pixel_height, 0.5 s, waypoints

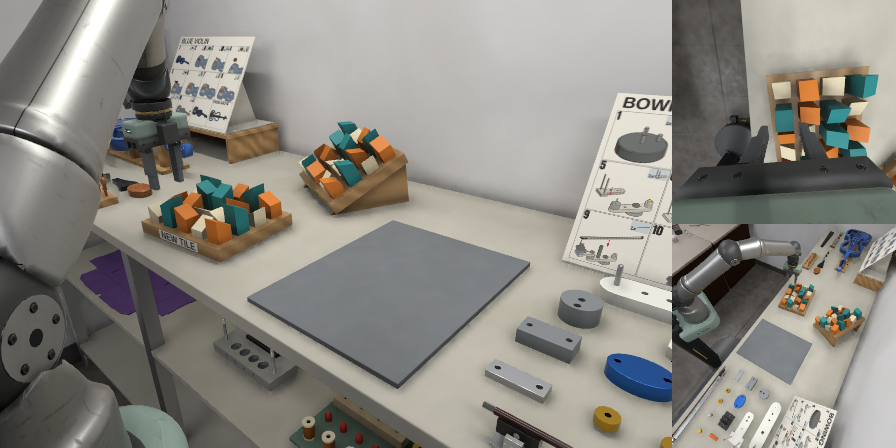R -342 281 870, 0 100 0, 60 0 80, 44. Base. Camera 406, -2 41 91, 100 4 0

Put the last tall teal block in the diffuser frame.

R152139215500499500542 B500500500
